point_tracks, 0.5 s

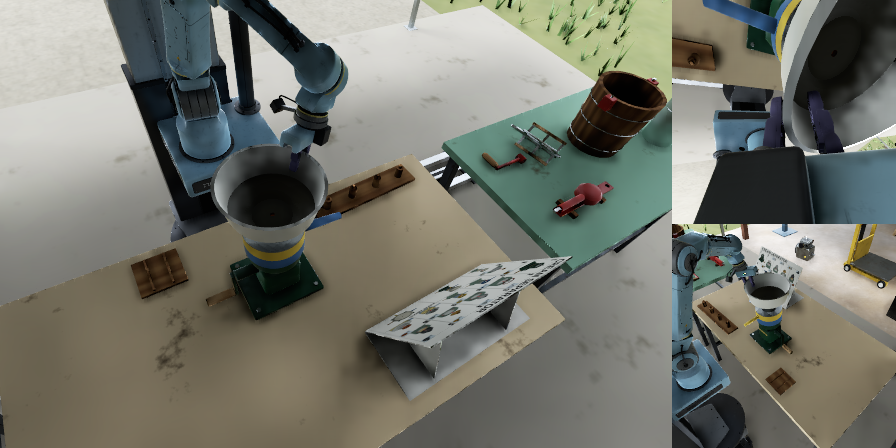R -76 -137 854, -25 76 60, -42 47 -78, 24. Base. Camera 973, 9 -59 -80
0: (312.2, 107.5, 0.782)
1: (304.9, 156.0, 0.871)
2: (294.9, 163.0, 0.837)
base: (0.000, 0.000, 0.000)

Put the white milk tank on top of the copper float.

0: (321.6, 77.3, 0.755)
1: (316.5, 128.4, 0.856)
2: (299.3, 139.1, 0.797)
